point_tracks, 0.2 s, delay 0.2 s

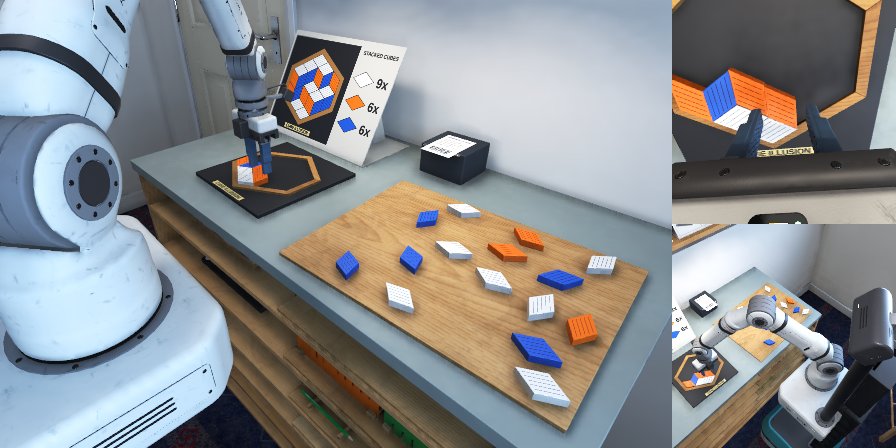R -174 -136 970, 2 84 54, 66 39 -64, 45. Base. Camera 466, -2 -84 -54
0: (252.3, 112.0, 0.905)
1: (251.3, 159.3, 0.990)
2: (267.0, 168.0, 0.949)
base: (0.000, 0.000, 0.000)

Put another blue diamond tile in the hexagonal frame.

0: (278.8, 107.4, 0.868)
1: (274.4, 157.3, 0.952)
2: (293.7, 165.5, 0.913)
